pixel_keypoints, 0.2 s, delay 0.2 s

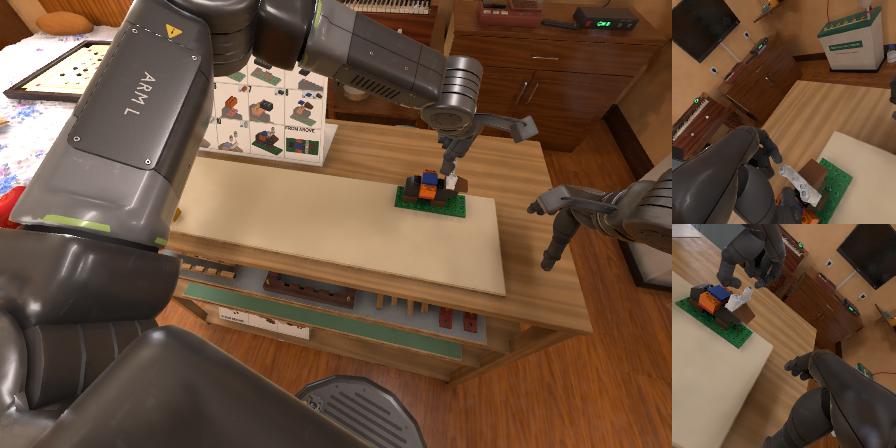R 357 18 492, 4 59 81, 24 -79 56, 96, tips 15 -12 123, 21 106 124, 4 106 125, -13 107 122, -28 104 102. L 241 -122 579, 5 58 81, -63 65 -43, 20, tips 17 -23 106, 17 -71 108, 6 -44 74, -10 -40 66, -21 -39 60. Base. Head 28 50. Camera 532, -4 -59 -81

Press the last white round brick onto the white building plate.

R751444499t500500500 L637334494616422493616406496t500501501i500500500m500500500r500500500l500500500 B500500500
